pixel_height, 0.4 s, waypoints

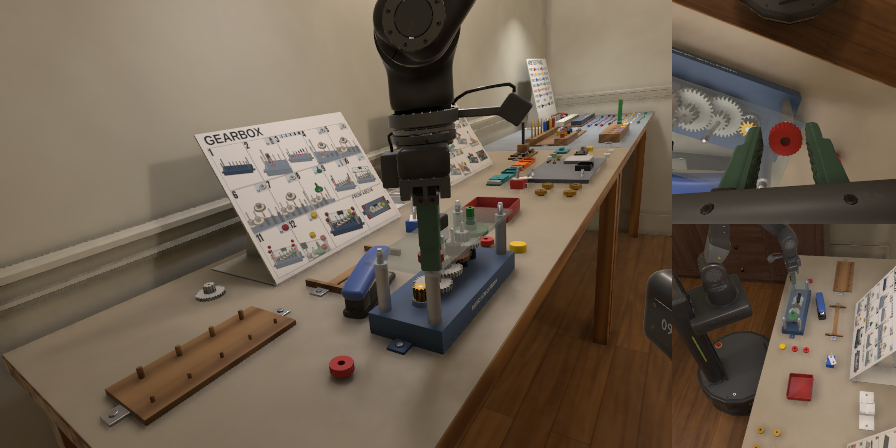R 85 169 433, 0 100 0, -24 0 -97, 36. Base. Camera 287, -3 28 96, 99 12 0

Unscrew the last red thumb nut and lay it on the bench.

R429250118500611500500
